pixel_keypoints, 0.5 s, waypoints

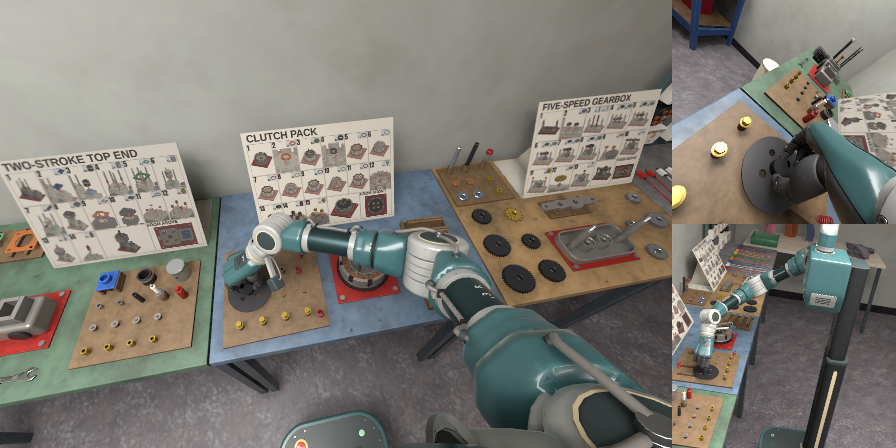R -226 164 736, -1 57 82, -96 22 -16, 10, tips 15 29 124, 15 66 125, 7 43 71, -10 40 63, -21 40 57. Base. Head -11 53. Camera 1525, 0 -60 -80

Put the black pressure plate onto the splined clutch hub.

R409540440426574447417577449t501513497i502488497m500500495r500500495l500500497 B500500500
